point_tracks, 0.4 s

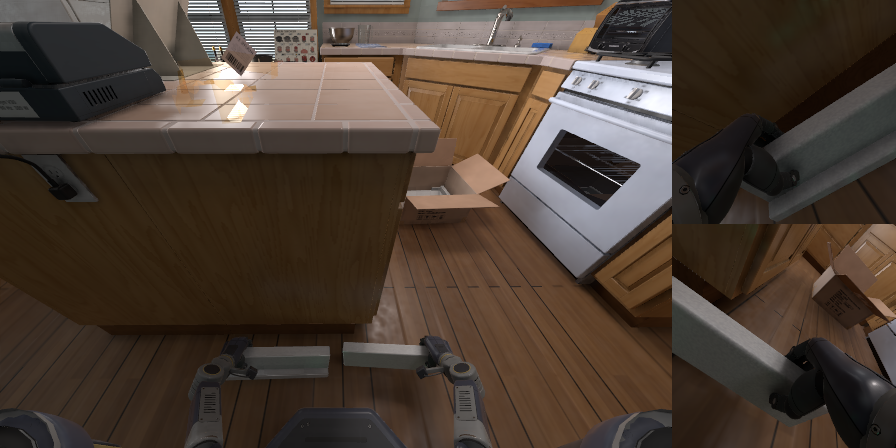R 327 476 815, -1 70 71, -1 -71 70, 34, tips 16 21 124, 21 70 125, 4 69 125, -12 69 122, -28 80 109. L -323 478 811, 0 70 71, 1 71 -70, 35, tips 16 -19 124, 21 -69 125, 4 -68 125, -13 -68 122, -28 -79 109. Base. Head 0 41. Camera 1048, 0 -75 -66
0: (435.5, 343.4, 0.730)
1: (426.9, 362.4, 0.796)
2: (422.6, 345.8, 0.834)
3: (0.016, 0.021, 0.124)
4: (0.021, 0.070, 0.125)
5: (0.004, 0.069, 0.125)
6: (-0.012, 0.069, 0.122)
7: (-0.028, 0.080, 0.109)
10: (235.2, 344.5, 0.726)
11: (243.6, 363.8, 0.792)
12: (247.7, 346.8, 0.830)
13: (0.016, -0.019, 0.124)
14: (0.021, -0.069, 0.125)
15: (0.004, -0.068, 0.125)
16: (-0.013, -0.068, 0.122)
17: (-0.028, -0.079, 0.109)
base: (0.000, 0.000, 0.000)
head: (0.001, 0.721)

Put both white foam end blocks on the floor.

0: (432.8, 346.5, 0.748)
1: (424.1, 362.5, 0.820)
2: (421.1, 350.6, 0.848)
3: (0.017, 0.046, 0.117)
4: (0.021, 0.057, 0.122)
5: (0.004, 0.061, 0.123)
6: (-0.012, 0.067, 0.121)
7: (-0.027, 0.079, 0.109)
10: (237.8, 347.8, 0.744)
11: (246.4, 364.0, 0.815)
12: (249.2, 351.8, 0.843)
13: (0.017, -0.044, 0.118)
14: (0.021, -0.056, 0.122)
15: (0.004, -0.061, 0.123)
16: (-0.012, -0.065, 0.121)
head: (0.001, 0.720)
